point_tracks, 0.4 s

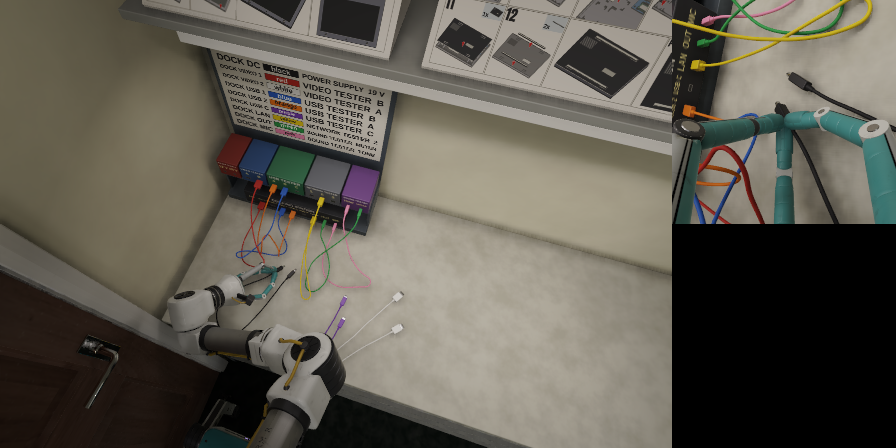R -187 140 1127, 55 -20 81, -44 75 49, 0, tips 0 -6 199, 7 3 199, -3 2 200. Base. Camera 1097, 1 -47 -88
0: (241.2, 284.1, 1.030)
1: (272.9, 268.2, 1.122)
2: (270.4, 272.9, 1.132)
3: (0.000, -0.006, 0.199)
4: (0.007, 0.003, 0.199)
5: (-0.003, 0.002, 0.200)
base: (0.000, 0.000, 0.000)

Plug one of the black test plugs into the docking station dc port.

0: (236.1, 295.3, 1.013)
1: (266.9, 275.6, 1.106)
2: (264.8, 280.5, 1.116)
3: (0.000, -0.002, 0.198)
4: (0.002, 0.001, 0.197)
5: (0.003, -0.001, 0.197)
